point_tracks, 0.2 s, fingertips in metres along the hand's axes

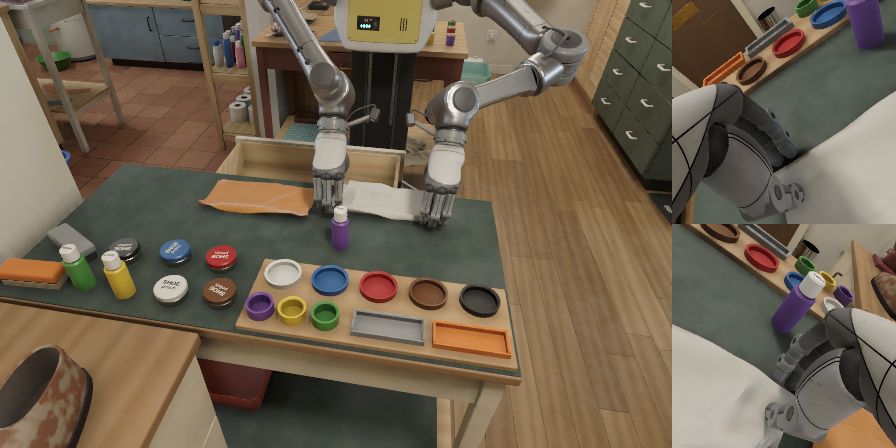R 2 -47 940, 4 81 59, -19 59 -79, 21, tips 16 33 133, 25 69 135, 6 71 135, -11 69 132. L 195 -21 915, -6 79 61, 18 -59 79, 26, tips 15 -29 134, 25 -71 135, 7 -71 135, -11 -69 131. Base. Camera 1376, 0 -78 -63
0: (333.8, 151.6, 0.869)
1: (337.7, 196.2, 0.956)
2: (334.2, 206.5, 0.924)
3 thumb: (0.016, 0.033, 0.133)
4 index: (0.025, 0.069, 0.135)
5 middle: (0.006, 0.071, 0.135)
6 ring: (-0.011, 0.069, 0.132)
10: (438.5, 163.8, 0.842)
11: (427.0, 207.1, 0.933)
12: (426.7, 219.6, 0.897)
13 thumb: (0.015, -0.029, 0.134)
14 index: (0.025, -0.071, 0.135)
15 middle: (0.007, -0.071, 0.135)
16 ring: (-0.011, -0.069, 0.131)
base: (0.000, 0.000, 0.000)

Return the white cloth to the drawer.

0: (333.1, 153.6, 0.869)
1: (336.8, 198.8, 0.953)
2: (333.9, 207.5, 0.926)
3 thumb: (0.016, 0.036, 0.133)
4 index: (0.025, 0.067, 0.134)
5 middle: (0.006, 0.070, 0.134)
6 ring: (-0.011, 0.067, 0.132)
10: (438.0, 166.4, 0.843)
11: (426.5, 211.5, 0.928)
12: (426.3, 219.9, 0.904)
13 thumb: (0.015, -0.034, 0.133)
14 index: (0.025, -0.070, 0.135)
16 ring: (-0.011, -0.067, 0.131)
